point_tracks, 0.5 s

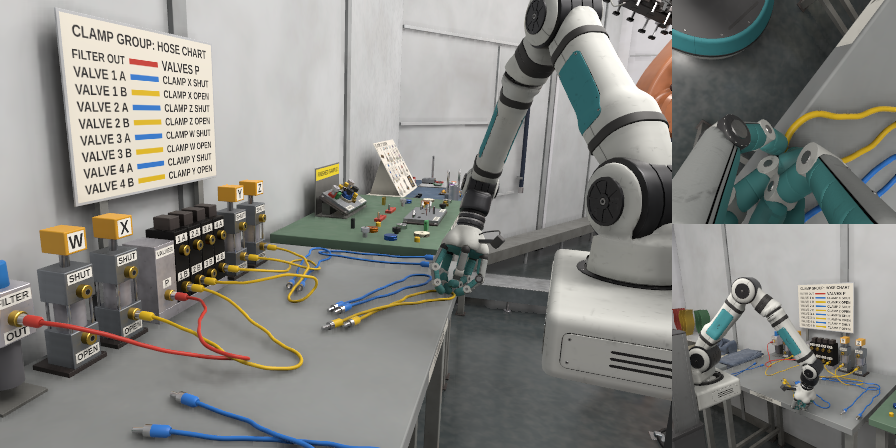R 260 150 1122, -28 95 -16, -86 -18 47, 15, tips 0 -9 139, -20 7 93, 14 22 146, 4 10 141, 12 4 124. Base. Camera 393, 1 -98 -22
0: (465.4, 239.1, 1.142)
1: (460.2, 292.6, 1.114)
2: (444.7, 288.8, 1.131)
3: (0.000, -0.009, 0.139)
4: (-0.020, 0.007, 0.093)
5: (0.014, 0.022, 0.146)
6: (0.004, 0.010, 0.141)
7: (0.012, 0.004, 0.124)
base: (0.000, 0.000, 0.000)

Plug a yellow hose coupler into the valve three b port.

0: (464.6, 240.3, 1.143)
1: (460.5, 294.0, 1.116)
2: (443.8, 290.0, 1.134)
3: (0.000, -0.012, 0.143)
4: (-0.020, 0.007, 0.094)
5: (0.012, 0.019, 0.147)
6: (-0.010, 0.013, 0.146)
7: (0.013, 0.004, 0.124)
